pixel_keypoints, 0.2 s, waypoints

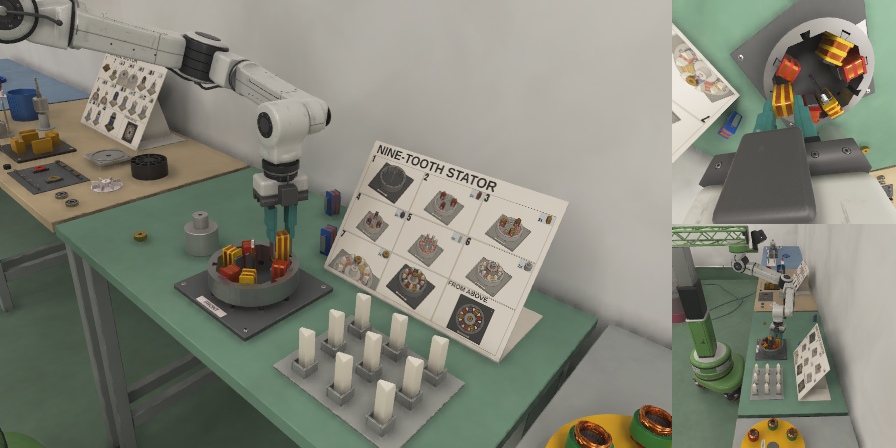R -110 16 1028, -5 89 46, -89 17 -43, 28. Base. Camera 616, 5 -89 -46

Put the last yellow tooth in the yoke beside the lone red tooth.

R444432503449514497440516509 B500500500
